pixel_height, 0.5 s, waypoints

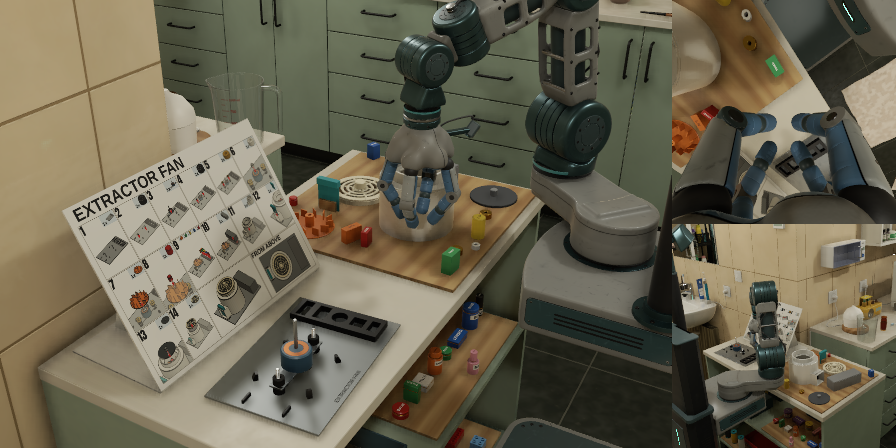R 128 645 1234, -1 100 0, -38 -1 -92, 33, tips 0 -26 157, 26 0 158, 0 26 157, -26 0 157. Base. Camera 797, -1 47 88, 100 1 0

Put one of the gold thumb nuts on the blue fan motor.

R457191147500530499500t500500500i501500500m500500500r499500500 B500500500
